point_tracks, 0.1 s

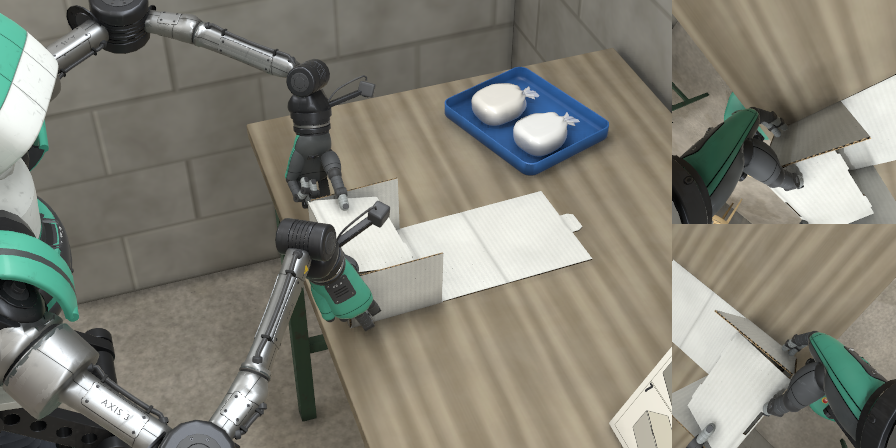R 25 86 1674, 0 -10 100, 48 87 8, 88, tips 15 -5 124, 24 98 125, 7 98 125, -10 40 66, -21 39 60. L -2 -17 1807, 30 91 -27, 29 -36 -89, 74, tips 15 1 125, 24 -91 126, 6 -86 125, -9 -40 64, -21 -40 57. Base. Camera 1253, -5 -75 -66
0: (352.5, 293.0, 1.555)
1: (334.3, 249.0, 1.670)
2: (368.9, 311.6, 1.679)
3: (0.015, -0.005, 0.124)
4: (0.024, 0.098, 0.125)
5: (0.007, 0.098, 0.125)
6: (-0.010, 0.040, 0.066)
7: (-0.021, 0.039, 0.060)
10: (312.2, 145.8, 1.840)
11: (342.4, 201.5, 1.765)
12: (325.8, 222.9, 1.848)
13: (0.015, 0.001, 0.125)
14: (0.024, -0.091, 0.126)
15: (0.006, -0.086, 0.125)
16: (-0.009, -0.040, 0.064)
17: (-0.021, -0.040, 0.057)
base: (0.000, 0.000, 0.000)

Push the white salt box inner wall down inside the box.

0: (353.0, 295.6, 1.558)
1: (337.2, 257.2, 1.675)
2: (366.9, 311.0, 1.681)
3: (0.009, 0.013, 0.126)
4: (0.024, 0.098, 0.126)
5: (0.007, 0.097, 0.125)
7: (-0.022, 0.039, 0.059)
10: (312.9, 146.5, 1.841)
11: (341.6, 204.2, 1.773)
12: (327.5, 221.9, 1.843)
13: (0.015, -0.007, 0.126)
14: (0.024, -0.090, 0.126)
